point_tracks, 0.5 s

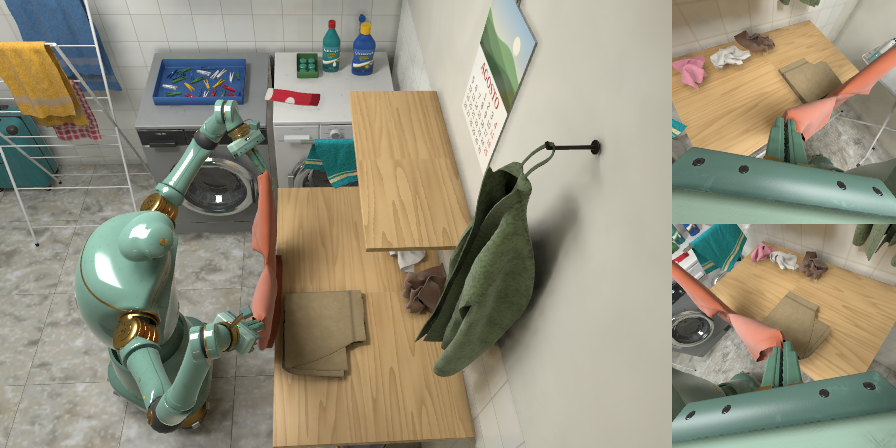R -206 265 1324, 42 -1 91, 78 51 -36, 2. L -241 -183 1661, 50 81 29, -66 58 -48, 3. Base. Camera 2450, 3 -60 -80
0: (228.5, 333.5, 1.215)
1: (253.4, 321.7, 1.328)
2: (259.5, 326.6, 1.320)
10: (241.2, 135.6, 1.626)
11: (259.0, 169.0, 1.656)
12: (264.1, 165.3, 1.667)
base: (0.000, 0.000, 0.000)

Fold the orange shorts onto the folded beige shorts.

0: (228.5, 333.6, 1.215)
1: (253.5, 321.9, 1.328)
2: (259.4, 326.6, 1.320)
10: (241.1, 135.5, 1.626)
11: (259.2, 168.8, 1.656)
12: (263.9, 165.4, 1.666)
